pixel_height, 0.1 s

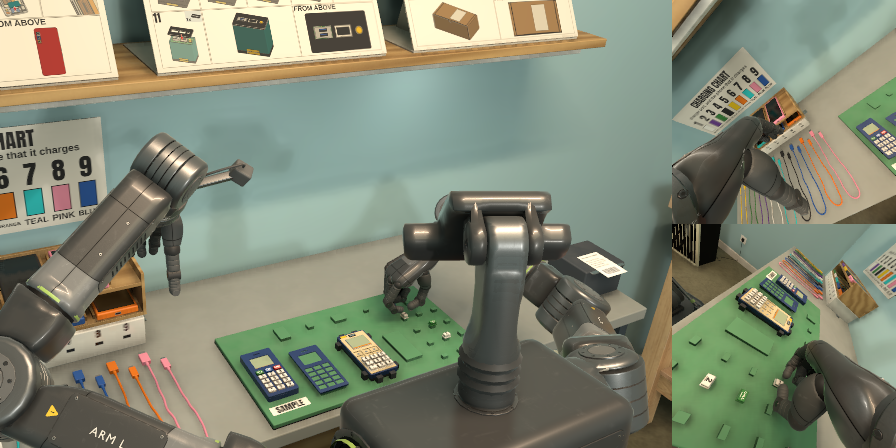R 191 837 1245, 0 100 0, -90 0 -43, 2, tips 18 35 106, 18 59 108, 6 43 74, -10 40 66, -22 39 59. L -215 561 916, 0 100 0, 49 0 -87, 96, tips 15 12 123, 21 -106 124, 4 -106 125, -13 -107 122, -28 -104 102. Base. Camera 864, 3 46 89, 100 -6 0

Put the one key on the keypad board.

R403315019500500500501t500499501i499500500m500500500r500500500l500500500 L160266304 B500500500
